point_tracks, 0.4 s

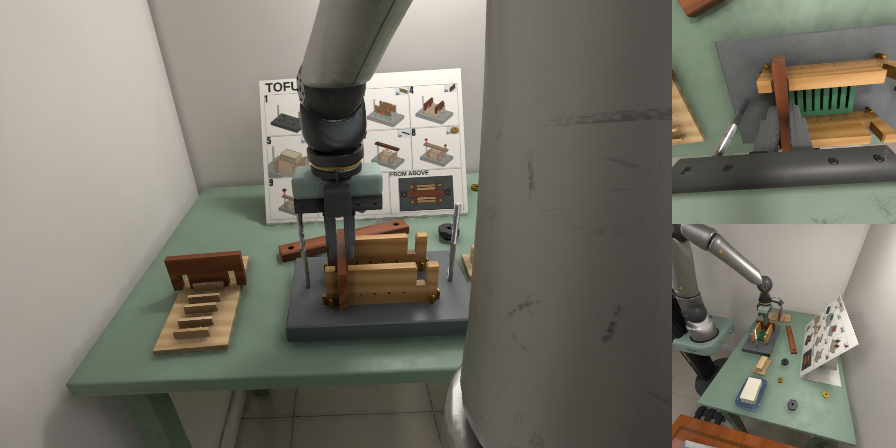R 8 37 537, 6 87 50, 100 -5 -3, 11. Base. Camera 1156, -6 -86 -50
0: (335.5, 169.6, 0.477)
1: (329.5, 249.6, 0.537)
2: (351.3, 248.6, 0.537)
base: (0.000, 0.000, 0.000)

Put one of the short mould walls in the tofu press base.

0: (335.1, 175.1, 0.482)
1: (332.8, 253.7, 0.542)
2: (347.2, 253.0, 0.541)
